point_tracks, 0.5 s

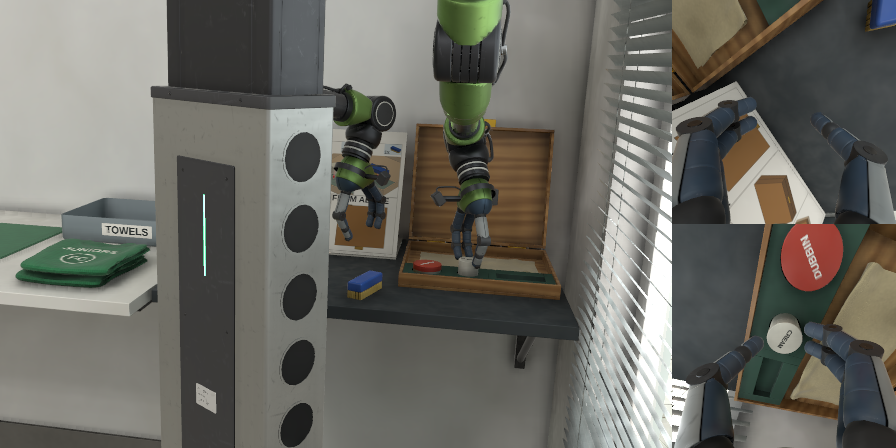R 263 62 1394, -4 97 22, -23 -22 95, 45, tips 0 -32 145, 12 30 146, -12 30 146. L 52 6 1484, 12 93 35, -70 33 -64, 59, tips 0 39 145, 12 -38 147, -12 -38 147. Base. Camera 429, 3 -97 -23
0: (474.0, 194.5, 1.368)
1: (476.1, 259.2, 1.364)
2: (462.6, 250.5, 1.425)
3: (0.000, -0.032, 0.145)
4: (0.012, 0.030, 0.146)
5: (-0.012, 0.030, 0.146)
10: (353.3, 170.9, 1.442)
11: (346.9, 232.4, 1.458)
12: (372.6, 219.7, 1.509)
13: (0.000, 0.039, 0.145)
14: (0.012, -0.038, 0.147)
15: (-0.012, -0.038, 0.147)
base: (0.000, 0.000, 0.000)

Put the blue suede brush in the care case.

0: (435.7, 186.0, 1.341)
1: (442.8, 251.7, 1.341)
2: (421.6, 243.6, 1.396)
10: (289.9, 164.6, 1.487)
11: (284.6, 224.6, 1.499)
12: (302.5, 212.0, 1.564)
15: (-0.012, -0.037, 0.147)
